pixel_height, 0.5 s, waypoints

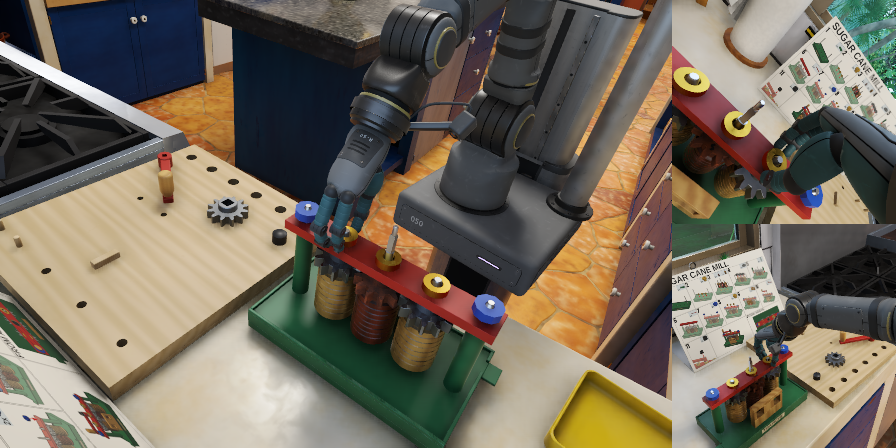R 47 315 395, 0 100 0, -59 0 -81, 28, tips 13 18 105, 18 58 106, 3 60 105. Base. Camera 471, 7 61 79, 99 -11 0

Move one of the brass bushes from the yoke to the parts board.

R345232156500500500482t500510498i500492498m500495499 B500500500
